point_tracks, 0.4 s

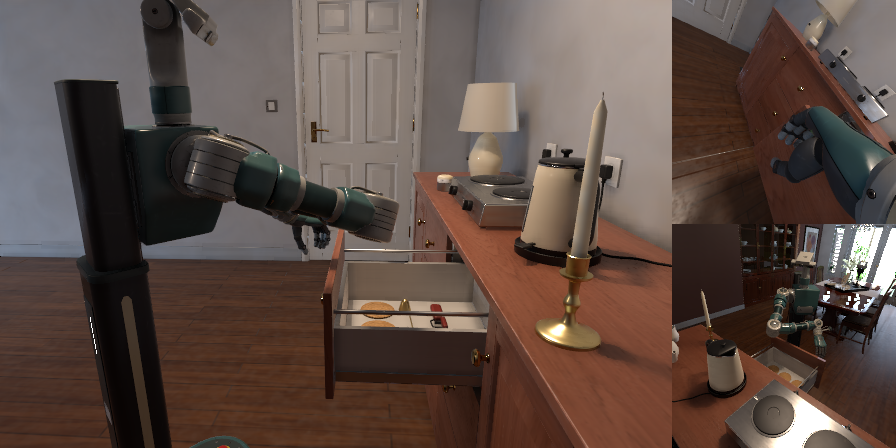R -73 67 1256, 17 90 40, 70 -39 59, 30, tips 16 24 124, 21 70 125, 4 69 125, -13 69 121, -28 72 109. Camera 590, -1 -96 -27
0: (302.4, 208.7, 1.209)
1: (304.1, 249.4, 1.241)
2: (316.6, 242.2, 1.271)
3: (0.016, 0.024, 0.124)
4: (0.021, 0.070, 0.125)
5: (0.004, 0.069, 0.125)
6: (-0.013, 0.069, 0.121)
7: (-0.028, 0.072, 0.109)

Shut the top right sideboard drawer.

0: (304.0, 235.4, 1.229)
1: (305.6, 274.8, 1.262)
2: (317.9, 267.2, 1.292)
3: (0.015, 0.024, 0.124)
